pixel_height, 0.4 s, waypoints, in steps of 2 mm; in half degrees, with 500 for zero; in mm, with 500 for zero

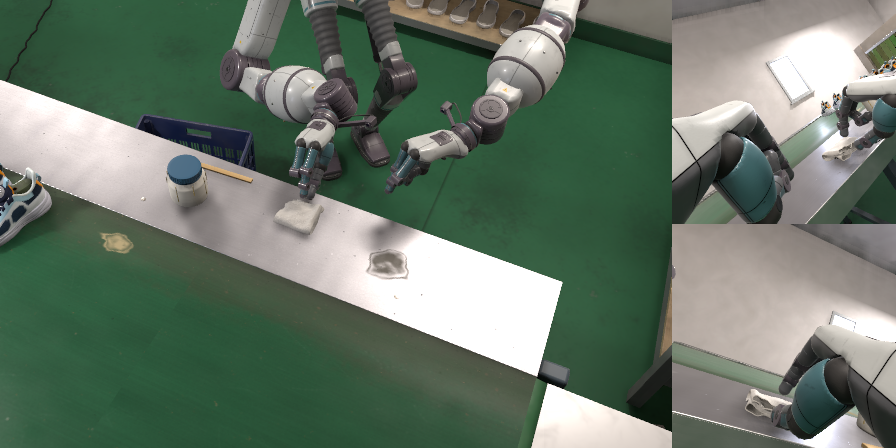R -19 1156 960, -16 60 -78, -39 -76 -51, 6, tips 21 39 153, 23 77 155, 9 54 93. L 165 1111 934, -53 75 -39, 60 66 45, 0, tips 30 -55 100, 26 -59 153, 8 -54 93. Camera 1997, 3 80 60, 100 -4 0

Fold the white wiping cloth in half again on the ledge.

R310182422500500500501t500500500i500500500m500500500 L392187443t500500501i500501500m501499500
